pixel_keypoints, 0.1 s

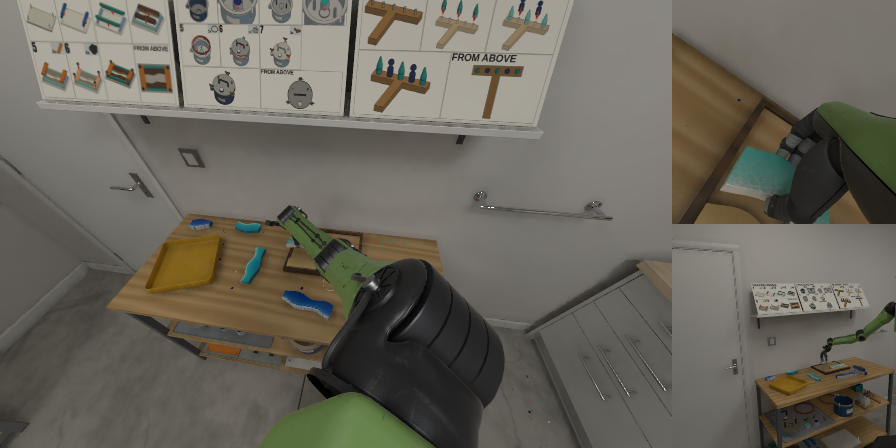R -154 70 950, -2 79 61, 18 -60 78, 37, tips 15 21 124, 23 73 125, 7 72 125, -10 43 56. Base. Head -57 46. Camera 1684, 0 -70 -72

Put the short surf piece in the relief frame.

R461492511462531517465522504t503536487i498480495m499482493r500500500 B500500500
